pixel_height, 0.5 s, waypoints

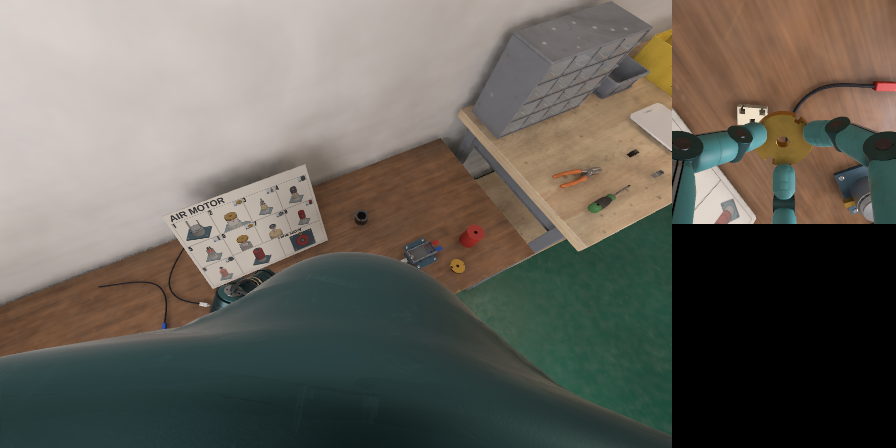R -188 840 171, 0 100 0, -50 0 -87, 34, tips 0 -24 151, 23 13 151, -22 13 151. Base. Camera 948, 0 90 44, 100 0 0

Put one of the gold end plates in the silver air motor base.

R231326143500432500485t500507497i490494496m510494495 B500500500
